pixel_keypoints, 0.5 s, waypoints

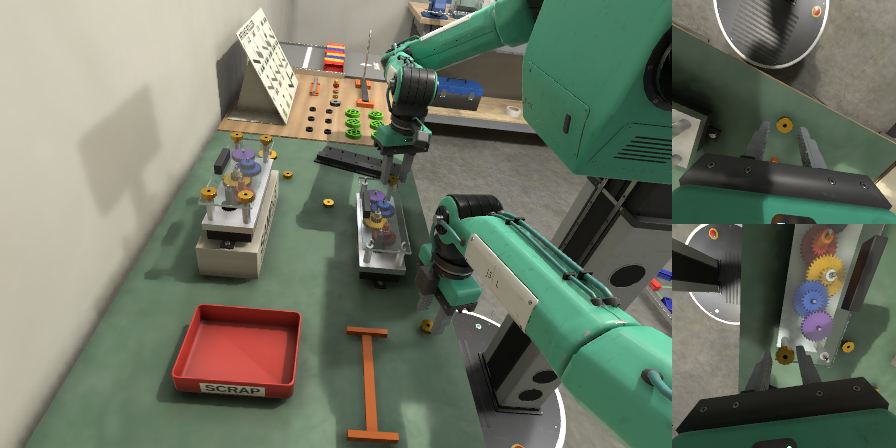R 133 -107 886, -10 78 62, -94 12 -31, 36. L 163 157 660, -10 78 62, 28 62 -74, 42. Base. Camera 552, 10 -78 -62

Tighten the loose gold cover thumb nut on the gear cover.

R567357500558421514554438485 B500500500
